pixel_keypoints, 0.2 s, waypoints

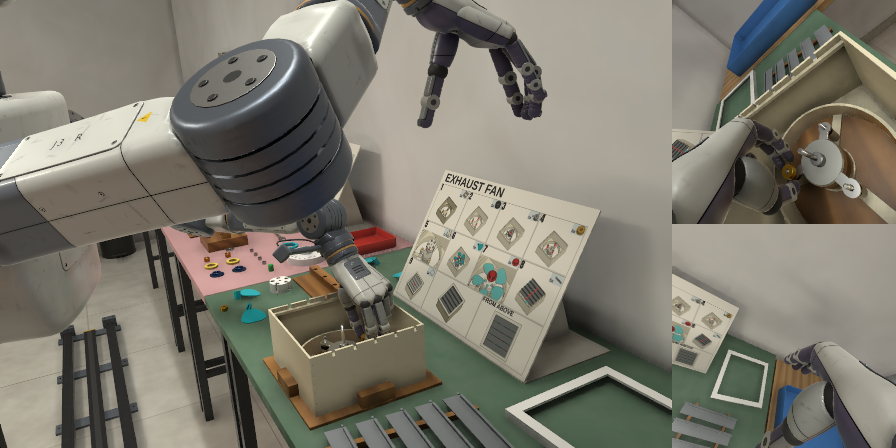R 160 -129 668, 8 95 29, 98 -13 14, 96, tips 15 -12 123, 21 106 124, 4 106 125, -13 107 122, -28 104 102. L 54 195 1015, 17 93 32, -56 -18 81, 22, tips 15 -28 124, 24 -66 125, 7 -65 125, -10 -40 66, -22 -40 58. Base. Camera 1346, -8 -95 -29

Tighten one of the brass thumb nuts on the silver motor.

R635167501t500500500 L521571496519662491542666502t500500500i500500500m500500500r500500500l501500501
